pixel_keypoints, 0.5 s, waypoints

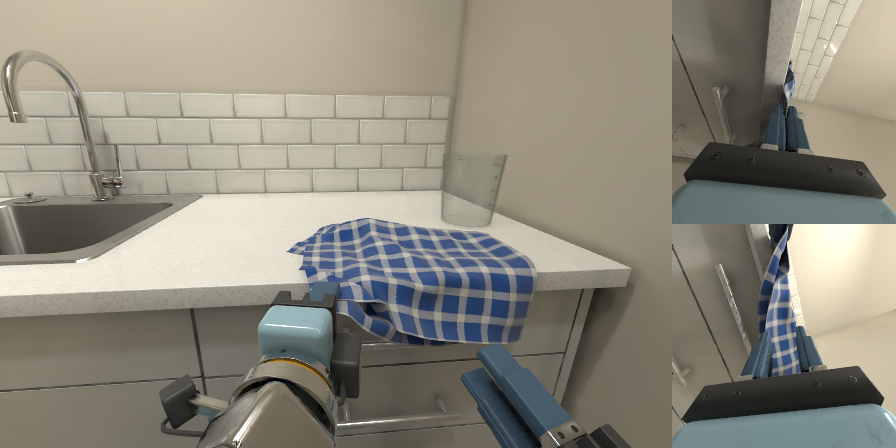R 152 148 290, -31 -56 77, 11 -82 -56, 34. L -11 82 322, 16 -27 95, -2 -96 -27, 6. Camera 1089, 0 -96 -29

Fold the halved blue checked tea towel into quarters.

R776911525647745515670706511 L455726494488591501488617496
